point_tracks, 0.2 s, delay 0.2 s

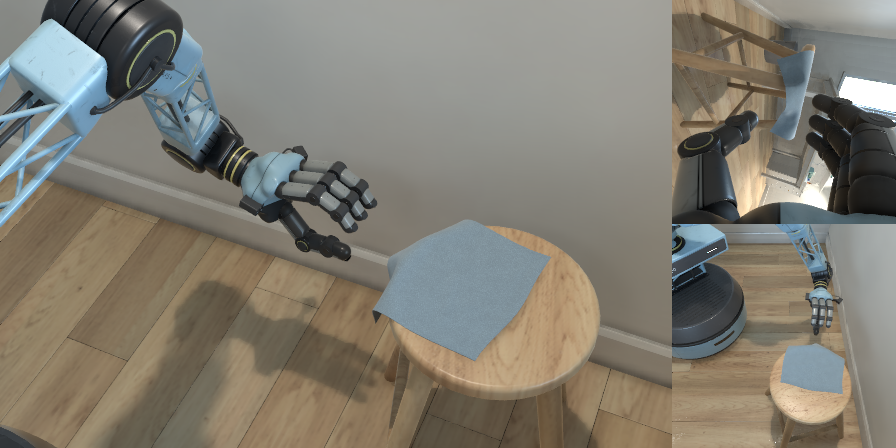R 14 8 1414, 84 51 -17, 23 -63 -74, 69, tips 0 -48 176, 30 45 178, 0 45 178, -30 45 178. Camera 1480, -3 -68 -73
0: (278.4, 188.5, 1.435)
1: (337.8, 246.5, 1.447)
2: (351.6, 209.5, 1.381)
3: (0.000, -0.048, 0.176)
4: (0.030, 0.045, 0.178)
5: (0.000, 0.045, 0.178)
6: (-0.030, 0.045, 0.178)

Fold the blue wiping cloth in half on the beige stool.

0: (286.8, 187.7, 1.442)
1: (345.0, 246.7, 1.449)
2: (354.8, 212.4, 1.378)
4: (0.030, 0.046, 0.178)
5: (0.000, 0.046, 0.178)
6: (-0.030, 0.046, 0.178)
